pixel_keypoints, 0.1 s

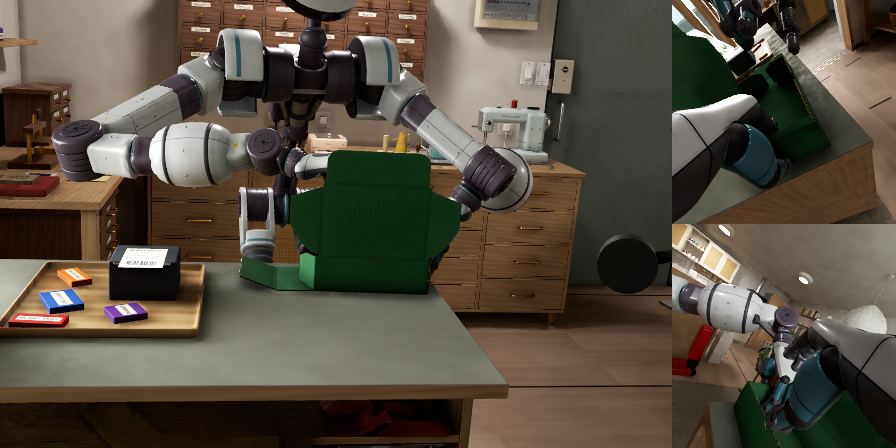R 70 -40 1645, 58 82 -1, 72 -51 -48, 82, tips 21 10 153, 29 122 156, 6 104 154. L 179 102 1605, -6 97 25, 98 2 19, 4, tips 21 -49 151, 29 -71 153, 5 -74 153. Base. Camera 1361, 6 -97 -24

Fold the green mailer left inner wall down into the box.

R518412504536497500568461504t500503500i500506498m500495500 L589489500588572500580572500t506473488i500516494m501510496 B500500500
